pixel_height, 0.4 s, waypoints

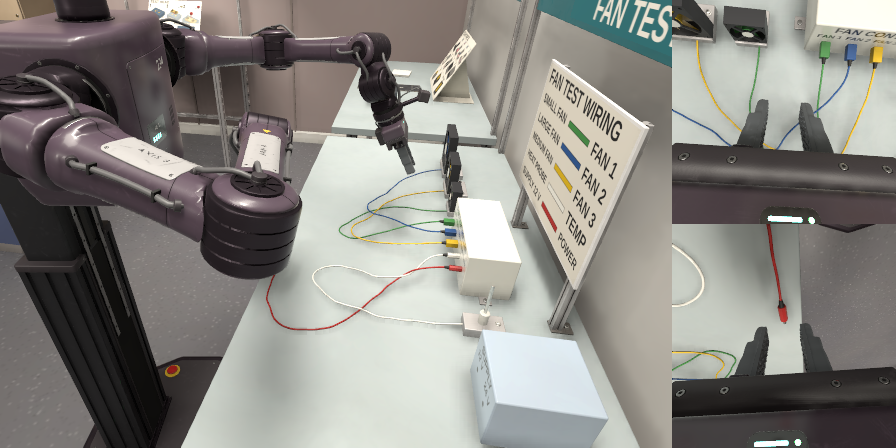R -116 511 746, 7 92 38, -98 0 18, 32. L 189 430 928, 44 89 -7, -15 0 -99, 32. Base. Camera 587, 1 55 84, 100 -2 0

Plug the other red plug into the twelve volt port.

R283246016501496501500 L409164157 B500500500
